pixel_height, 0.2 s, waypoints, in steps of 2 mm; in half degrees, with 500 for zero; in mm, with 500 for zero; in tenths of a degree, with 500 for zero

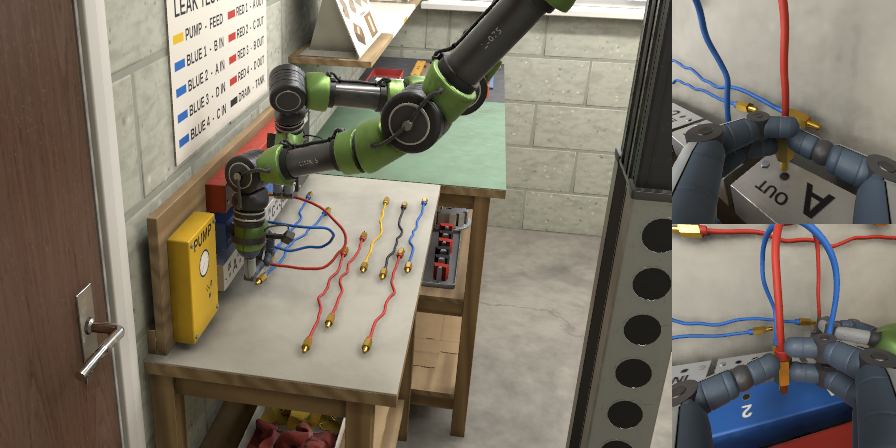R -93 597 1505, -6 96 -26, -11 -26 -96, 4, tips 0 -12 126, 12 9 131, -12 10 131. L -133 706 1420, 13 82 56, -23 58 -78, 0, tips 0 11 127, 12 2 127, -12 -11 133. Base. Camera 1614, 1 40 92, 100 -2 0

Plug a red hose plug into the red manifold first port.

R284197509500501499496t500508495i500491494m500490494 L258262454500499500500t500490493i500502498m500514491 B500500500
